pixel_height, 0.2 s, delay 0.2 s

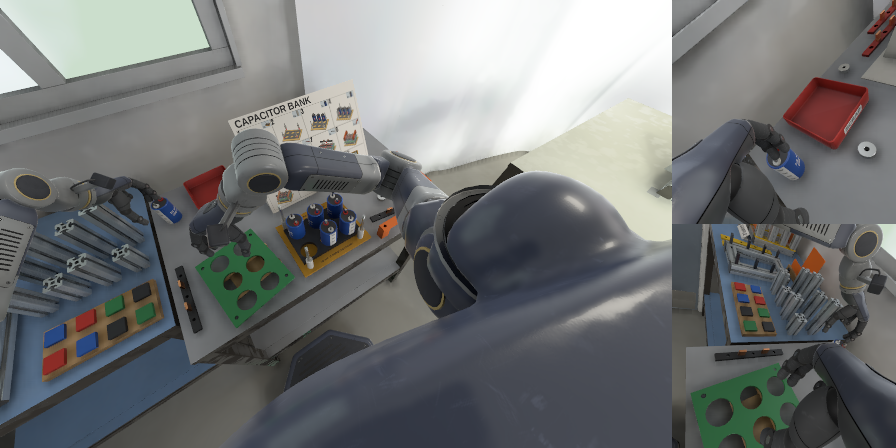R -221 416 204, -1 99 -14, -99 0 11, 57, tips 15 11 124, 24 83 125, 6 83 125, -10 40 66, -21 39 59. L -504 483 359, 13 99 2, 20 -1 -98, 66, tips 15 -7 124, 24 -88 125, 6 -87 125, -10 -40 66, -21 -39 60. Base. Head -33 57. Camera 627, 0 84 54, 100 0 0

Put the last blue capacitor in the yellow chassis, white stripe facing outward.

R227249212500500500501t500500500i500500500m500501500r500500500l500500500 L146193130501475501500t500500500i500500500m501500500r500499499l500500500 B500500500
